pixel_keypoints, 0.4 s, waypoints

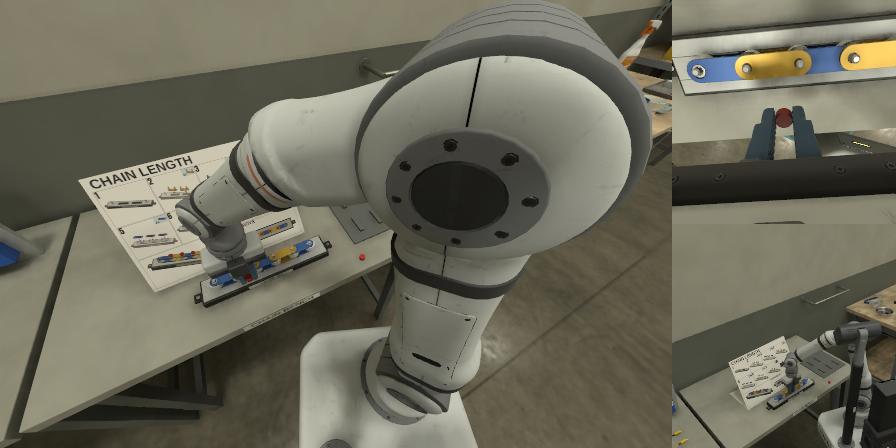R -206 122 540, -1 64 77, 89 -34 30, 16. Base. Camera 1434, 0 -64 -77

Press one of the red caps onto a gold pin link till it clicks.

R377512532390561529403553525
